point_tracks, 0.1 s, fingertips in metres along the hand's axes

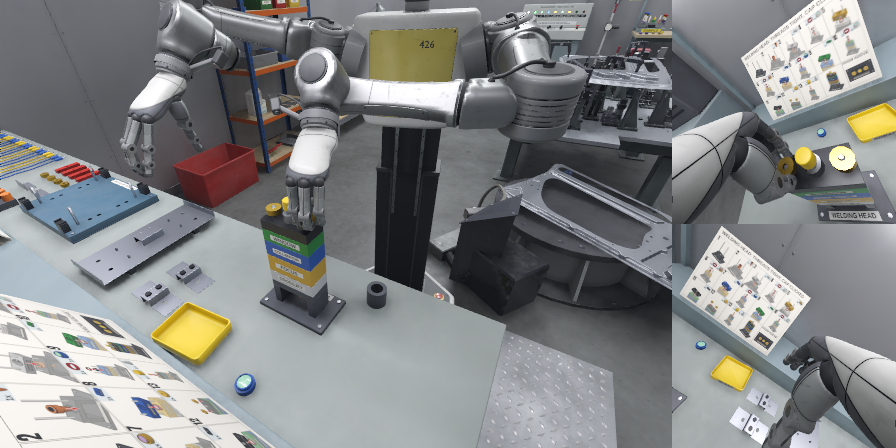R -312 -129 630, 3 82 57, -53 50 -68, 104, tips 9 -10 133, 25 112 135, 7 113 135, -11 113 131. L -50 -15 577, 4 82 57, 17 -57 80, 21, tips 16 -32 134, 25 -69 136, 6 -69 135, -12 -62 132. Base. Camera 570, -4 -82 -57
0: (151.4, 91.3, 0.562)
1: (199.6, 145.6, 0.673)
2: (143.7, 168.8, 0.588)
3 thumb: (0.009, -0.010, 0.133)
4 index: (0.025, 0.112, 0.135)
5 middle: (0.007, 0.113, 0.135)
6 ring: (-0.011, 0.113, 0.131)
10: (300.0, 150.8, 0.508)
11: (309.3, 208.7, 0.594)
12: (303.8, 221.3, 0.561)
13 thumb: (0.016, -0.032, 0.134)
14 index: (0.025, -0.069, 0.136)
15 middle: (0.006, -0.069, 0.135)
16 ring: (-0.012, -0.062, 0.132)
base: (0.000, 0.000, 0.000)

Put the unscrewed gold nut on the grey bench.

0: (151.5, 91.1, 0.562)
1: (199.7, 145.5, 0.673)
2: (143.8, 168.6, 0.588)
10: (299.8, 148.2, 0.506)
11: (307.9, 208.9, 0.585)
12: (305.3, 216.9, 0.565)
13 thumb: (0.019, -0.063, 0.121)
14 index: (0.022, -0.047, 0.128)
15 middle: (0.006, -0.058, 0.131)
